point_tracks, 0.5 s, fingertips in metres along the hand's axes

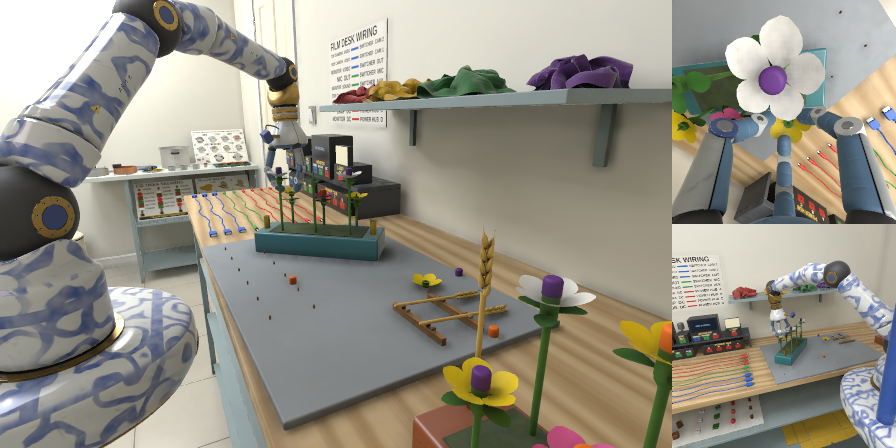R -104 -92 925, 8 98 20, -61 -11 79, 30, tips 0 -20 146, 22 13 146, -20 12 147. Base. Camera 323, -3 -96 -28
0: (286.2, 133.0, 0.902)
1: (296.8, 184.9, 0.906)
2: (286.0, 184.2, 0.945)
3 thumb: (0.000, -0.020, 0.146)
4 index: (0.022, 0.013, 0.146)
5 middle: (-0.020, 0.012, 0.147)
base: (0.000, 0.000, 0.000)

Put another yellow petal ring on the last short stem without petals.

0: (286.3, 136.0, 0.904)
1: (295.3, 187.7, 0.914)
2: (287.7, 187.1, 0.941)
3 thumb: (0.000, -0.016, 0.145)
4 index: (0.017, 0.010, 0.144)
5 middle: (-0.015, 0.009, 0.144)
